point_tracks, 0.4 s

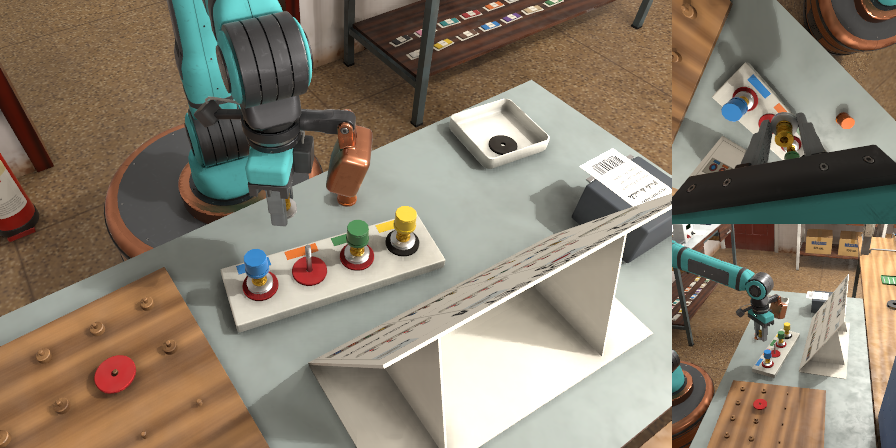R -72 -26 742, 1 64 77, 11 -76 64, 35. Camera 664, -1 -65 -76
0: (272.9, 135.5, 0.650)
1: (277.4, 219.3, 0.724)
2: (284.5, 188.9, 0.760)

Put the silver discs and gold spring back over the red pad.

0: (299.9, 168.2, 0.628)
1: (294.7, 246.2, 0.708)
2: (315.3, 223.8, 0.732)
